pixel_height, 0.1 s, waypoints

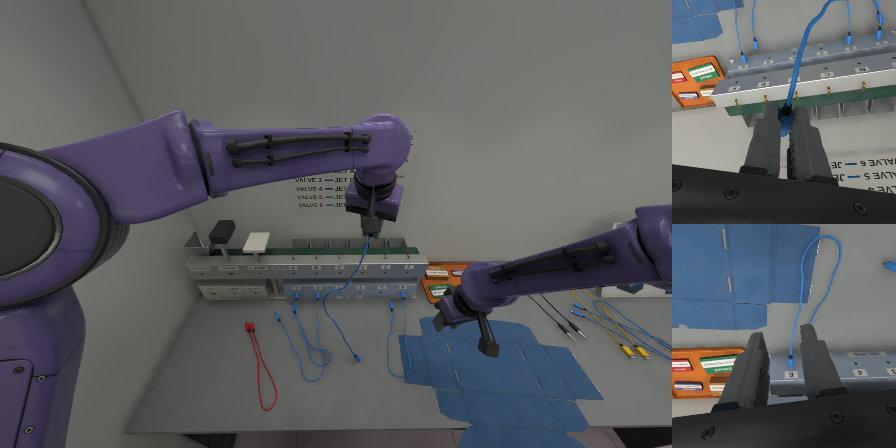R 275 544 290, -3 99 17, -98 0 -18, 30. L 78 310 375, 9 96 25, -93 0 36, 13. Base. Head 0 38. Camera 787, 0 62 79, 100 0 0

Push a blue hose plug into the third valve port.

R444322243500500501500 L371241457498498500487 B500500500 E496499
